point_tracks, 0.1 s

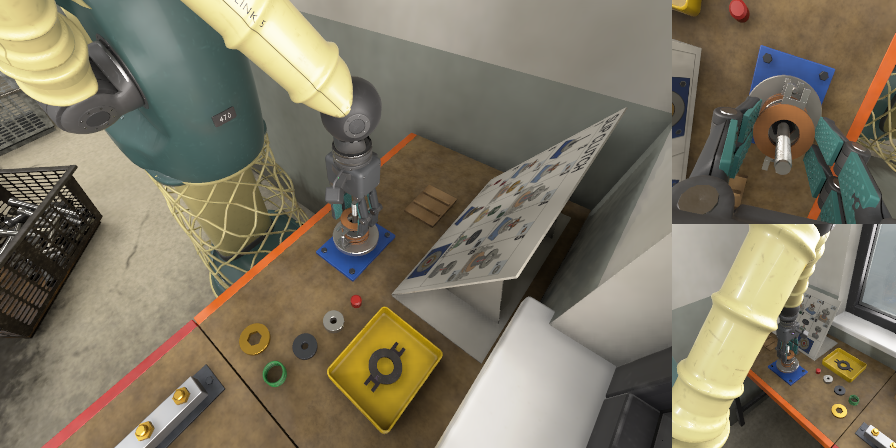R 37 -19 616, 7 61 79, -73 -50 46, 55. Base. Camera 588, -7 -61 -79
0: (351.9, 168.1, 0.522)
1: (368.4, 222.9, 0.599)
2: (339.7, 204.5, 0.633)
base: (0.000, 0.000, 0.000)

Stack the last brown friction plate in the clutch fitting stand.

0: (352.0, 170.0, 0.524)
1: (367.2, 223.6, 0.602)
2: (340.9, 206.6, 0.634)
